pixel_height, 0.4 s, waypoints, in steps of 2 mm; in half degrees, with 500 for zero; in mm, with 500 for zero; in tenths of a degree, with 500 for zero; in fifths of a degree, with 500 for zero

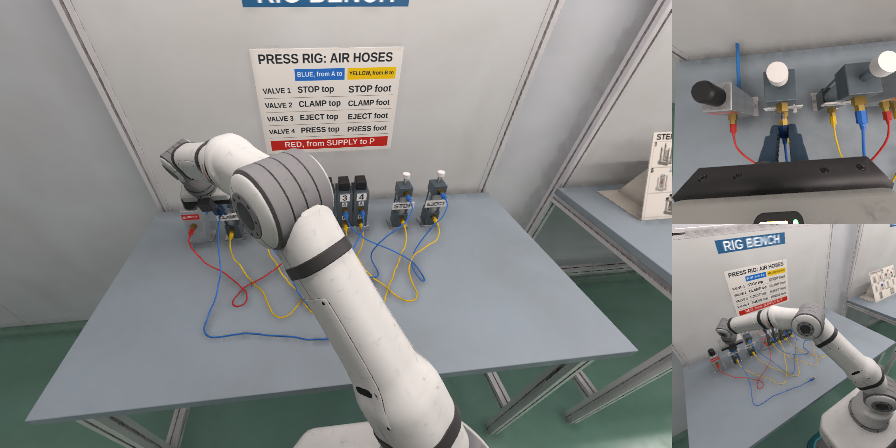R -325 474 625, -4 90 43, 99 0 11, 13. Base. Head -6 40. Camera 1431, 0 64 77, 100 0 0

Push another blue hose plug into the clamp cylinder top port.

R220207479500500500487 B500500500 E500500
